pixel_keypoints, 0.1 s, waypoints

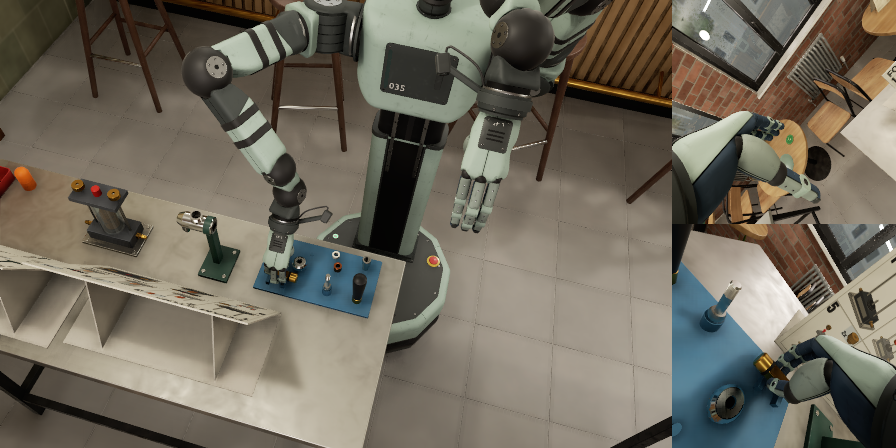R -119 110 1237, -5 57 82, -27 79 -56, 10, tips 13 28 104, 19 51 105, 5 51 105, -9 34 53. L 172 -42 737, -4 57 82, 27 -79 56, 81, tips 13 10 103, 18 -89 104, 3 -89 105, -11 -90 102. Base. Camera 1126, 4 -57 -82

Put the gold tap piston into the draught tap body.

R428498462433539463430550467t503525488i499485494m499488494r500500498 L651356500632410500621495500 B501500500
